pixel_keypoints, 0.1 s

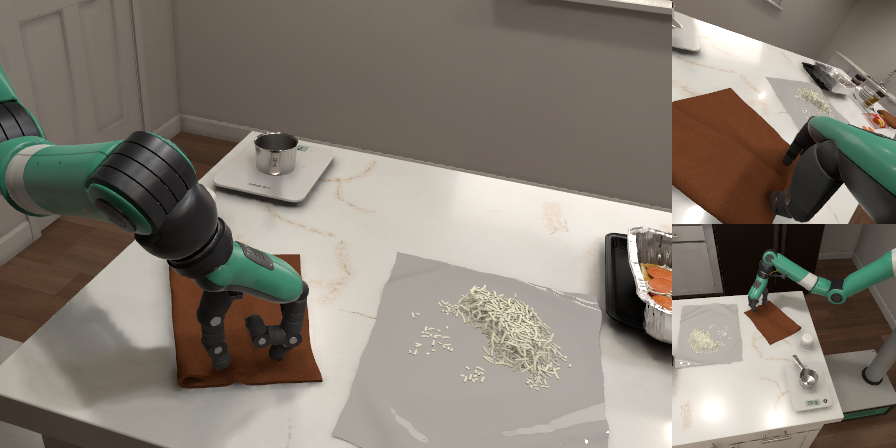R -99 147 715, -17 85 49, 92 -5 40, 27, tips 21 25 153, 22 91 155, 9 54 93. Camera 544, 7 -84 -53

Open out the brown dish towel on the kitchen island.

R426562502393693500436684503t500500500i500500500m500500500
